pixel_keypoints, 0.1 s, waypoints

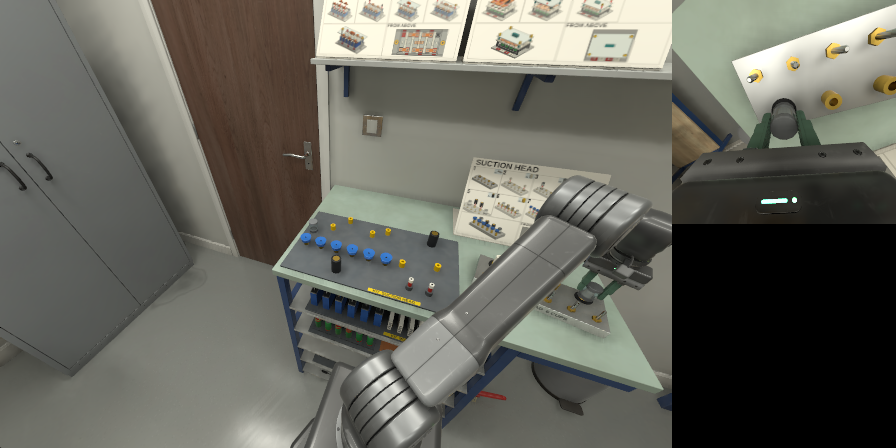R 721 186 697, 0 78 63, -71 -44 55, 34. Base. Camera 1533, 0 -78 -63

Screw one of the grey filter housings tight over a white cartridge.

R784554501768608496738587506 B500501500
